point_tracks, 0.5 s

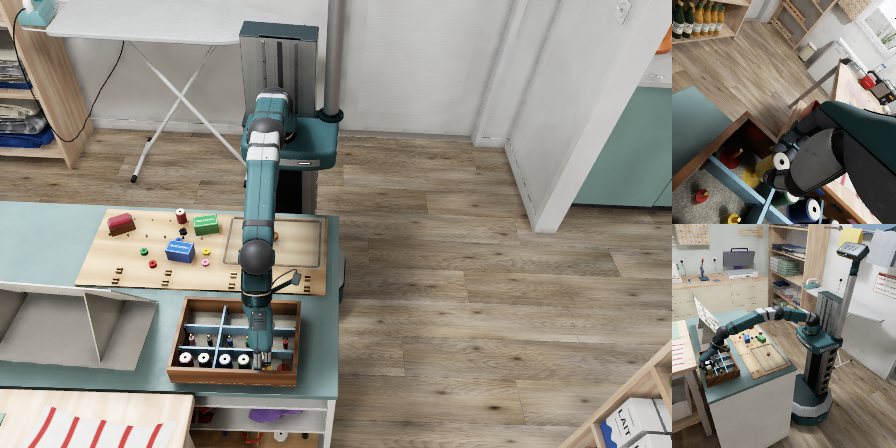R -160 294 1150, -6 68 73, 3 73 -68, 20, tips 15 28 124, 21 63 126, 4 64 125. Base. Camera 1133, 6 -68 -73
0: (261.4, 325.0, 1.062)
1: (264.7, 345.3, 1.164)
2: (263.5, 361.6, 1.137)
3: (0.015, 0.028, 0.124)
4: (0.021, 0.063, 0.126)
5: (0.004, 0.064, 0.125)
base: (0.000, 0.000, 0.000)

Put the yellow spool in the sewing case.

0: (261.4, 328.4, 1.071)
1: (264.5, 351.3, 1.167)
2: (263.8, 361.4, 1.150)
3: (0.017, 0.040, 0.121)
4: (0.021, 0.055, 0.123)
5: (0.004, 0.062, 0.124)
